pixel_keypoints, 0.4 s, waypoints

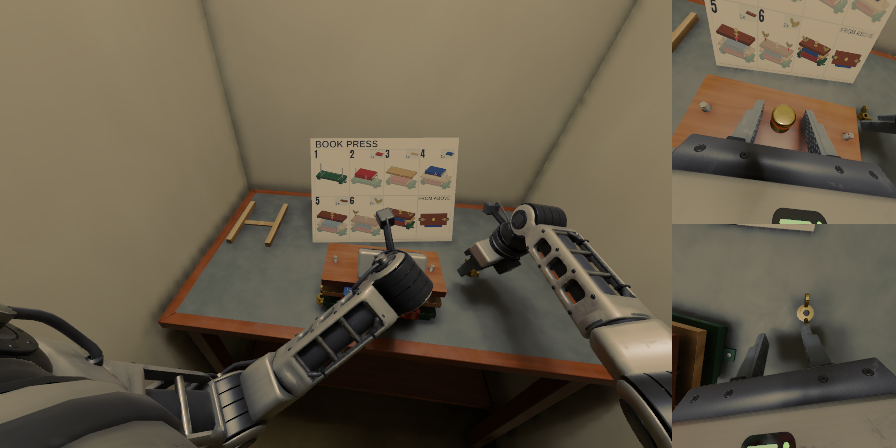R 329 106 622, -9 53 85, 94 -23 25, 44. L 101 67 540, 8 -4 100, 99 8 -8, 52. Base. Head 26 40. Camera 542, 0 -77 -64

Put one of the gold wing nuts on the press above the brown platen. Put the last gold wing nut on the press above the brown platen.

R673535521627557539651552527 L556560454566544464531540464 B500500500
